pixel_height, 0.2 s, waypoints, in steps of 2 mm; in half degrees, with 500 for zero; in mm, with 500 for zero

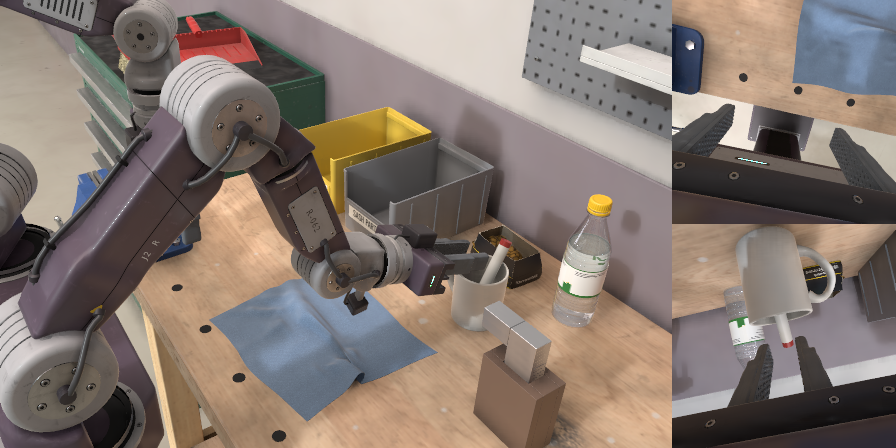R 195 565 780, 79 32 52, -55 0 83, 28. L -225 502 790, 0 100 0, 53 0 -84, 110. Camera 1582, 0 55 84, 100 0 0

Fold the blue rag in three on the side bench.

R465252512 L174212540500500500500
